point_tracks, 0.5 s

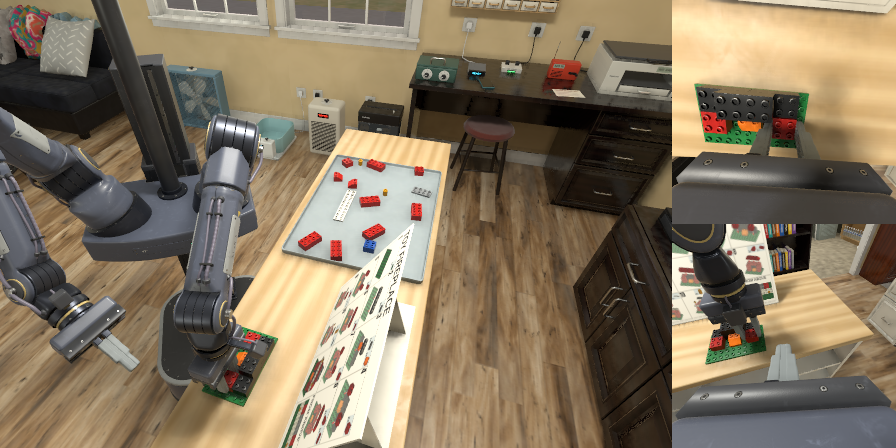R -373 253 676, 74 67 4, -49 58 -66, 0. L -219 312 756, 0 75 66, -32 62 -71, 31. Base. Camera 765, 0 -75 -66
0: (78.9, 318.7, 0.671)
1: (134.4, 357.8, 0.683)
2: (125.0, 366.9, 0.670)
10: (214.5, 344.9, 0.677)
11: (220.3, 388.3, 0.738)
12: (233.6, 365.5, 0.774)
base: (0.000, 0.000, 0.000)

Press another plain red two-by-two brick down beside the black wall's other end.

0: (78.9, 318.8, 0.671)
1: (134.7, 357.6, 0.683)
2: (124.7, 367.3, 0.669)
10: (216.5, 348.4, 0.686)
11: (226.1, 383.8, 0.758)
12: (231.3, 374.7, 0.773)
